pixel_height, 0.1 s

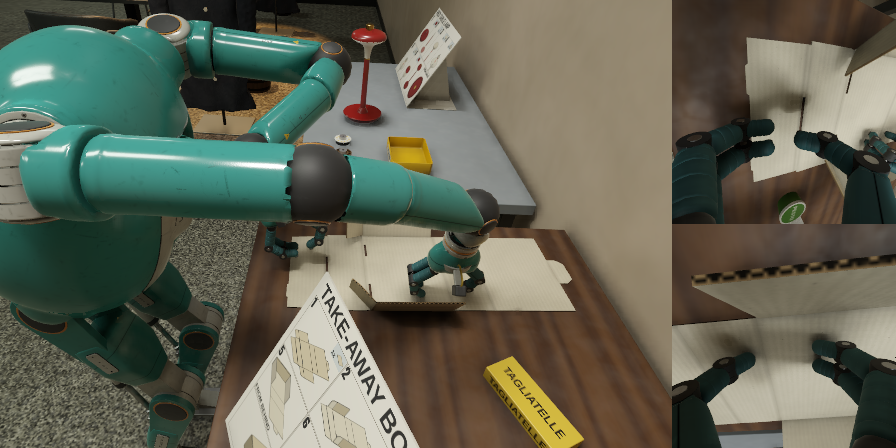R 231 624 581, -1 98 21, -100 -1 1, 59, tips 0 -39 137, 12 36 137, -12 38 138. L -38 591 646, 37 93 1, 93 -37 3, 18, tips 0 18 129, 12 -17 131, -12 -16 130. Base. Camera 637, 3 63 78, 100 -5 0

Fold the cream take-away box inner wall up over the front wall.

R436293000500500499506t500500500i500512505m500500500 L303250045500500501501i500500500m500500500
